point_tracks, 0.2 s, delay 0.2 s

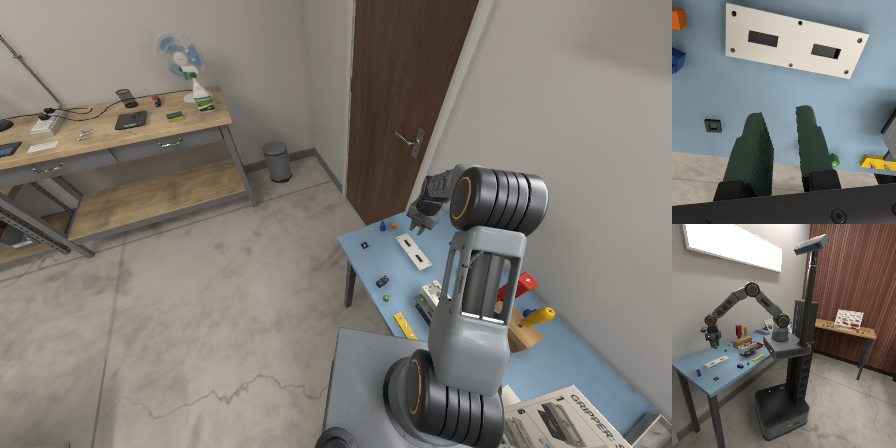R 295 14 807, 0 63 77, 71 55 -44, 21. Base. Camera 1617, 0 -63 -77
0: (427.6, 203.7, 0.714)
1: (411.9, 223.9, 0.816)
2: (421.8, 230.2, 0.798)
base: (0.000, 0.000, 0.000)

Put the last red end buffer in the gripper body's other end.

0: (436.9, 203.0, 0.695)
1: (418.5, 222.6, 0.800)
2: (431.2, 231.3, 0.776)
